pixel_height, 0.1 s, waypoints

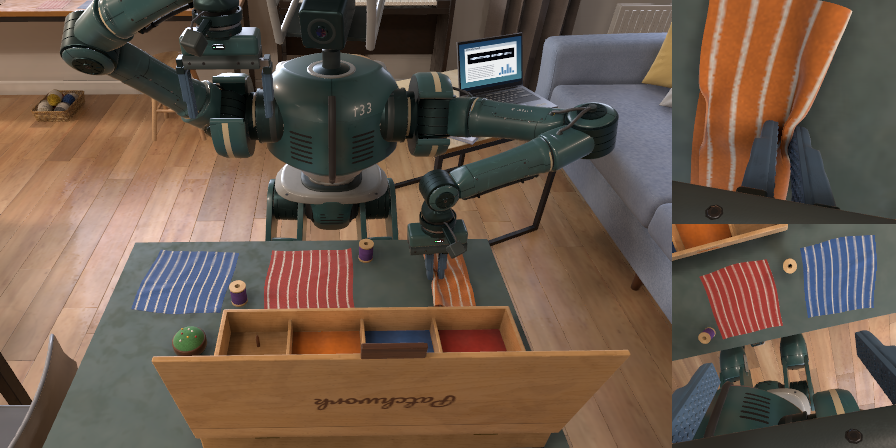R -167 354 746, 0 100 0, -100 0 -2, 110. L 209 732 767, 9 100 0, -100 9 -2, 12. Base. Camera 746, 0 62 79, 100 0 0

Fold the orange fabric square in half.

R230108392 L438271013500500499494 B500500500
